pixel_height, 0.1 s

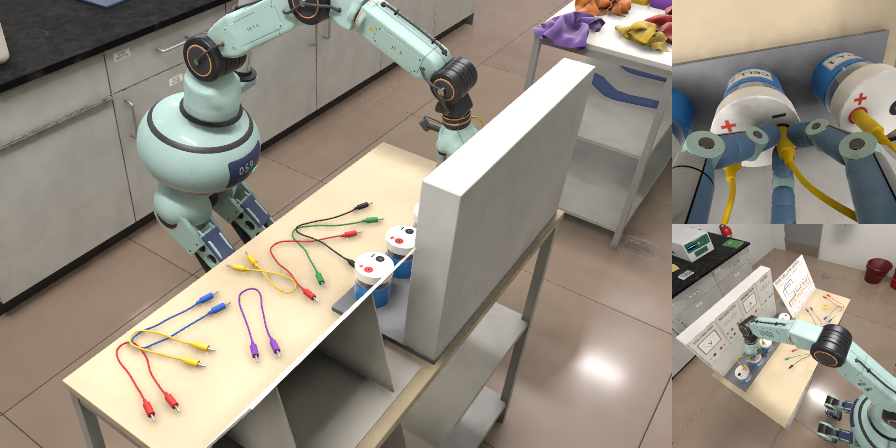R 300 868 1301, 20 98 7, 94 -21 28, 7, tips 0 -12 144, 10 5 145, -10 5 144. Base. Camera 984, 1 61 79, 100 -2 0

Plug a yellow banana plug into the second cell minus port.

R460177116500500500493t500509495i486493491m513493492 B500500500
